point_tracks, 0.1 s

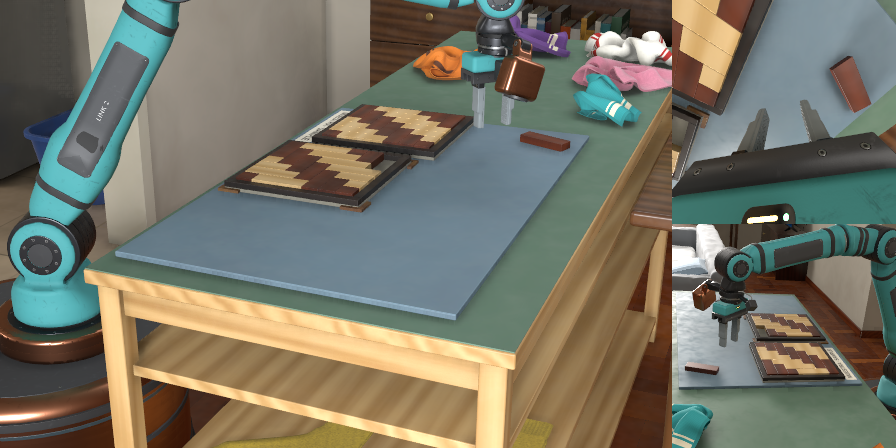R 278 -187 1882, 1 93 37, 93 -15 35, 45. Camera 612, -1 -93 -38
0: (495.0, 51.2, 1.837)
1: (475.6, 119.9, 1.871)
2: (507.4, 115.8, 1.893)

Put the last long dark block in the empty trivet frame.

0: (528.3, 50.1, 1.858)
1: (511.3, 119.1, 1.886)
2: (537.7, 113.0, 1.920)
